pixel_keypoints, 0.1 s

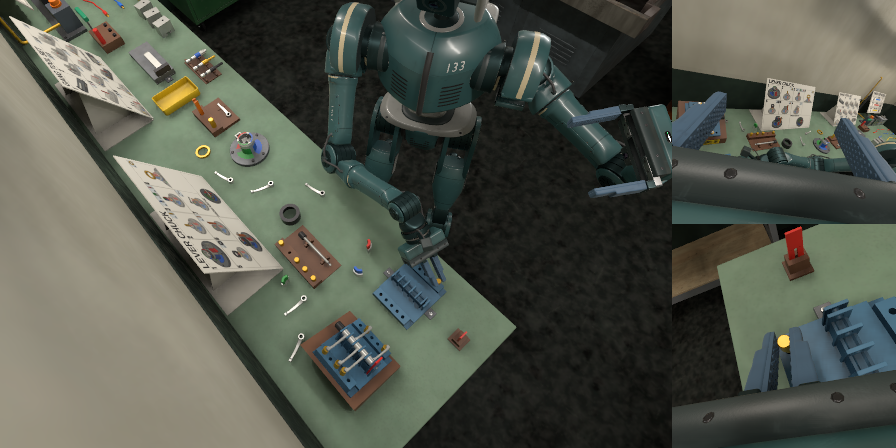R 256 138 1029, 44 86 26, -85 49 -17, 13. L 398 -107 644, -98 17 7, -15 -96 23, 110. Base. Camera 1062, -7 -44 -90

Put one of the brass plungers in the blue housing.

R581521504603578503597584505 L828376500 B500500500
